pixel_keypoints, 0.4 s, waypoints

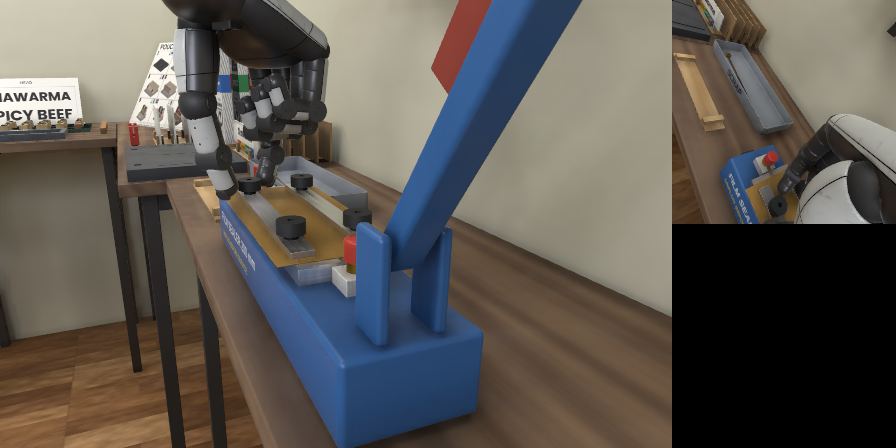R -87 -51 494, 1 95 30, 56 -25 79, 17, tips 21 39 177, 21 94 178, 9 62 105, -14 57 94, -30 55 84. Base. Camera 205, 0 -95 -31

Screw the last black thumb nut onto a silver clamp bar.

R406229502410427500414417503t500500500i500499500m500500500r500500500l500501499 B500500500
